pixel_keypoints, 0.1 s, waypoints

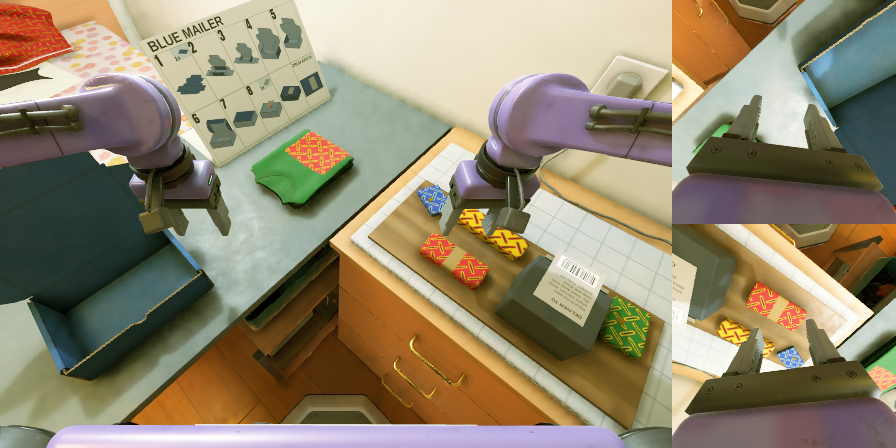R 214 2 500, 0 57 82, -100 0 0, 60. L -217 2 500, 0 57 82, -100 0 0, 60. Base. Head 0 55. Camera 571, 0 -57 -82

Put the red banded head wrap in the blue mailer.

R661422500 L336422500343500500392500500 B500500426
